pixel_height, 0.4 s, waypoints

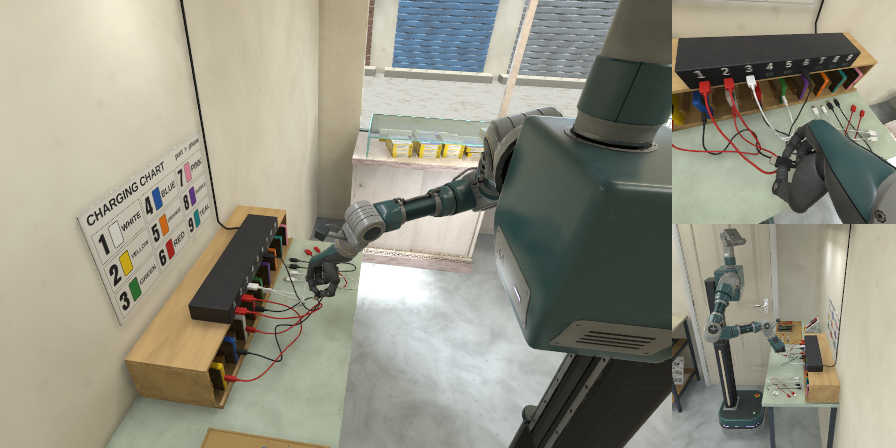R -17 618 646, -8 89 -45, -64 30 70, 4, tips 18 33 107, 18 59 109, 6 44 64, -10 43 57, -22 41 52. Base. Camera 731, 2 54 84, 100 -3 0

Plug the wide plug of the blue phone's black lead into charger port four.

R298285123511557505496t501509496i502491495m500501499r500500500l500501500
